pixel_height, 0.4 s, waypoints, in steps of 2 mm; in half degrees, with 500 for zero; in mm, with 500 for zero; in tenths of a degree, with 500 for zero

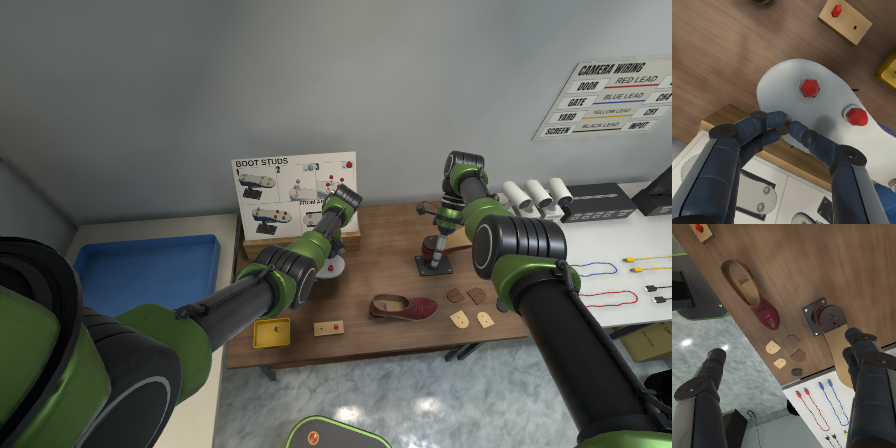R 292 752 504, 0 100 0, 28 0 96, 126, tips 0 -75 146, 12 74 147, -12 74 147. L -22 880 543, 6 100 4, -85 7 -52, 4, tips 0 12 143, 12 -6 143, -12 -11 145. Base. Camera 1841, 0 80 60, 100 0 0

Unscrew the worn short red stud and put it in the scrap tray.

R437241545500500500500 L329252481498375500496t500478489i500509496m500518491 B500500500
